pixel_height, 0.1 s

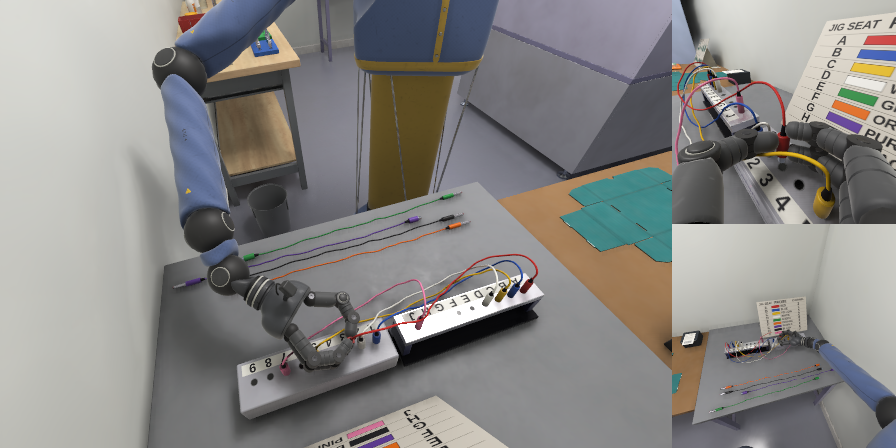R -1 549 212, 87 27 -41, -43 2 -90, 7, tips 0 -17 159, 15 11 160, -15 15 161. Base. Camera 652, -4 73 68, 100 5 0

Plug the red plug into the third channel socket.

R350343100498499501493t500505497i500495498m500495498 B500500500
